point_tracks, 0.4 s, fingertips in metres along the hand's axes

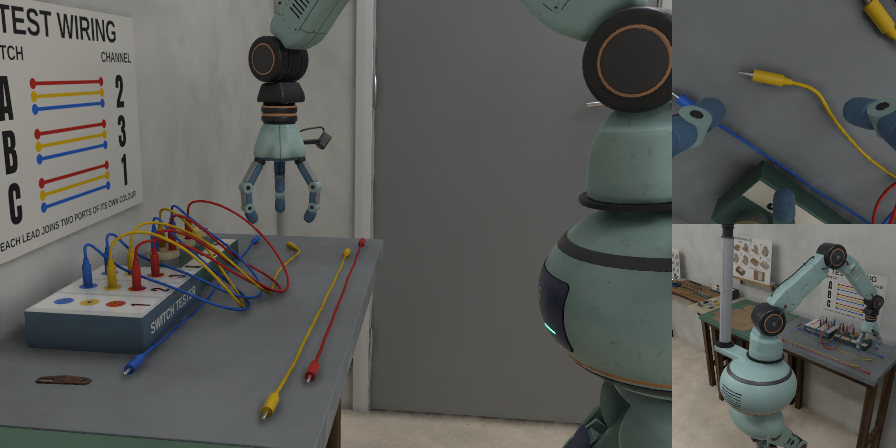R -94 -22 1173, 0 98 22, 9 22 -97, 89, tips 0 -52 146, 45 27 147, -45 26 147. Base. Camera 308, 0 -98 -22
0: (278.7, 139.5, 1.147)
1: (279.2, 204.1, 1.226)
2: (280.1, 216.9, 1.120)
3 thumb: (0.000, -0.052, 0.146)
4 index: (0.045, 0.027, 0.147)
5 middle: (-0.045, 0.026, 0.147)
base: (0.000, 0.000, 0.000)

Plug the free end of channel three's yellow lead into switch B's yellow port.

0: (290.6, 140.4, 1.152)
1: (282.0, 203.6, 1.232)
2: (300.7, 217.6, 1.133)
4 index: (0.046, 0.027, 0.147)
5 middle: (-0.046, 0.026, 0.146)
